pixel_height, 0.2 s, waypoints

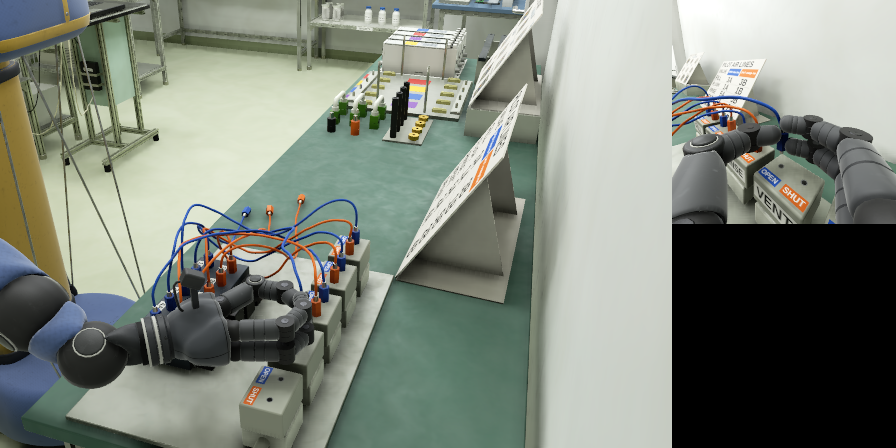R -30 485 639, 92 0 39, 39 -2 -92, 1, tips 0 -15 160, 15 4 160, -15 12 161. Camera 622, 1 49 87, 100 -2 0

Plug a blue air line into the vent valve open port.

R305306135500500500499t500518488i500488492m500483490
